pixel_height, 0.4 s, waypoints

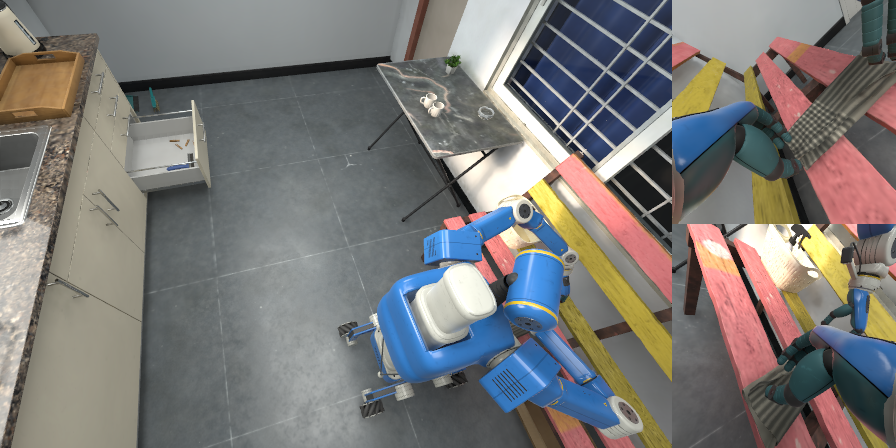R 875 1291 379, 0 100 0, 67 0 75, 36, tips 15 21 124, 21 72 125, 4 72 125. L 1071 1284 474, 0 100 0, -30 0 95, 30, tips 15 -24 125, 21 -70 126, 4 -69 125. Base. Camera 1683, 5 84 54, 100 -6 0

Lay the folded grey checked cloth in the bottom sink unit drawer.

R516319398500534500500t500500500i500500500m500499500 L549294403500501500501t500501499i500499500m500500500 B500500500
